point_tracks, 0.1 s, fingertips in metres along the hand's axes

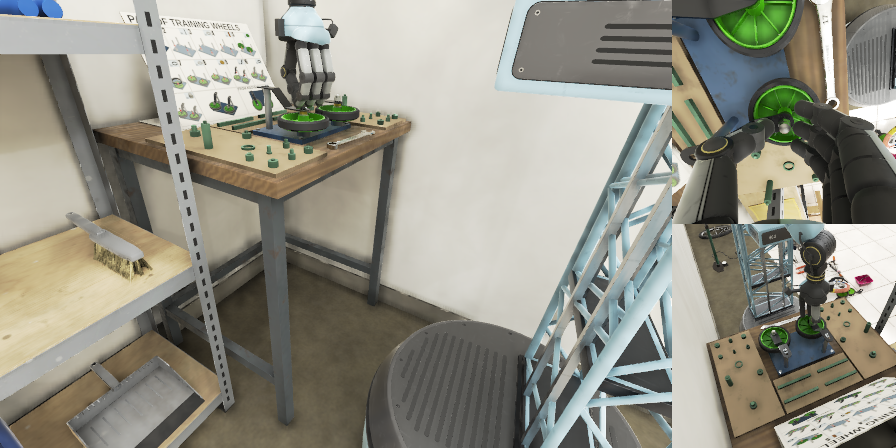R -78 -304 762, -4 87 49, 66 39 -65, 24, tips 0 -25 175, 30 22 178, 0 22 178, -30 21 178. Base. Camera 1012, 3 -87 -49
0: (301.4, 36.5, 0.704)
1: (296.8, 93.8, 0.776)
2: (307.7, 96.2, 0.748)
3 thumb: (0.000, -0.025, 0.175)
4 index: (0.030, 0.022, 0.178)
5 middle: (0.000, 0.022, 0.178)
6 ring: (-0.030, 0.021, 0.178)
base: (0.000, 0.000, 0.000)

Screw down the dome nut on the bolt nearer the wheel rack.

0: (301.3, 37.7, 0.705)
1: (297.7, 95.0, 0.775)
2: (306.7, 96.9, 0.751)
3 thumb: (0.000, -0.021, 0.175)
4 index: (0.030, 0.017, 0.178)
5 middle: (0.000, 0.017, 0.178)
6 ring: (-0.030, 0.016, 0.178)
